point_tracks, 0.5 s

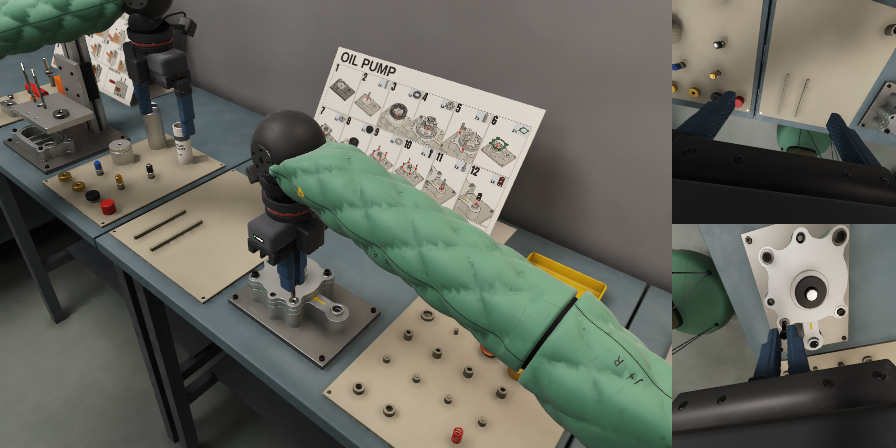R -61 77 728, -3 79 61, 64 -45 62, 9. L -293 -184 891, -3 79 61, 77 41 -49, 110. Base. Camera 1388, 3 -79 -61
0: (289.6, 208.4, 0.654)
1: (284.3, 282.8, 0.719)
2: (298.6, 272.1, 0.737)
10: (152.6, 46.8, 0.818)
11: (188.9, 128.4, 0.859)
12: (143.2, 105.2, 0.923)
base: (0.000, 0.000, 0.000)

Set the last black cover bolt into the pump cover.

0: (288.7, 215.6, 0.660)
1: (284.8, 288.4, 0.725)
2: (298.2, 278.2, 0.742)
10: (152.5, 46.7, 0.818)
11: (188.8, 128.4, 0.859)
12: (143.1, 105.2, 0.923)
